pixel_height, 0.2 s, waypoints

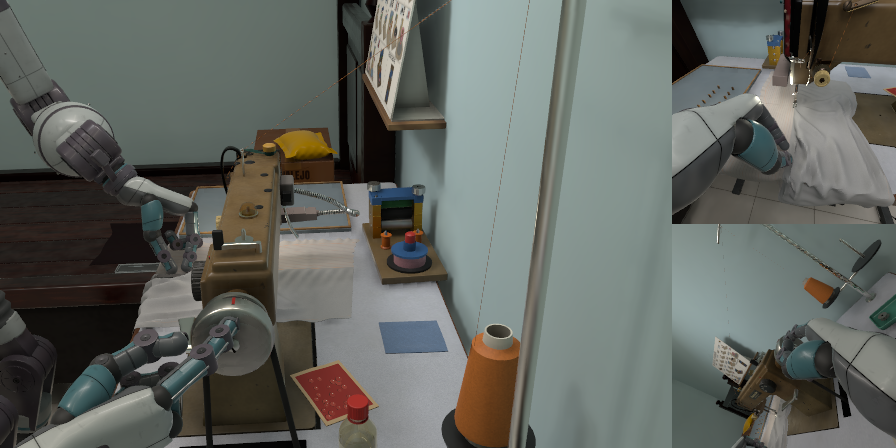R -193 366 526, 0 -7 100, 100 0 0, 0, tips 44 96 117, 41 140 148, 7 50 81. L -290 527 1005, 17 87 -47, -88 -8 -47, 0, tips 21 -44 153, 24 -70 155, 9 -55 93. Base. Camera 547, -1 41 91, 100 2 0

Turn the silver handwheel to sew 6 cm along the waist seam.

R131342174498492499501t500500500i499486505m500500500 L178265014500500501502t500500501i498492502m500500500 B500500500
